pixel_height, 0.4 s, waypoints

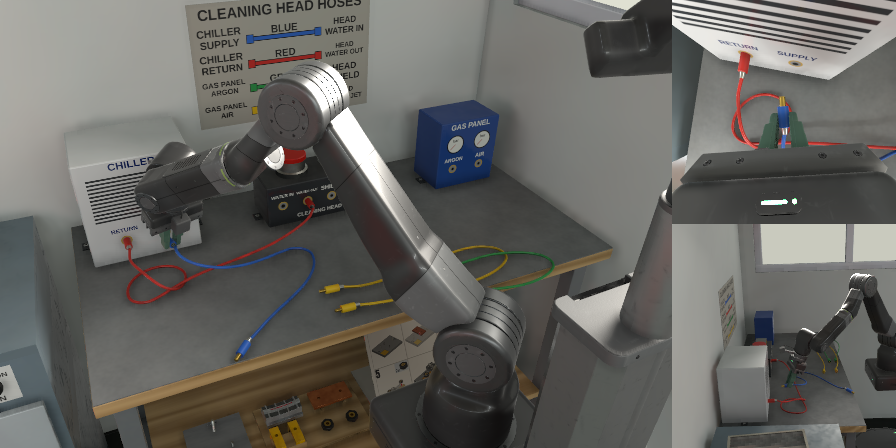R -346 710 1029, -24 92 30, 77 -1 64, 14. Base. Camera 802, 0 54 84, 100 0 0

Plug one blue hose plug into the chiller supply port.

R169242064500527500486 B500500500
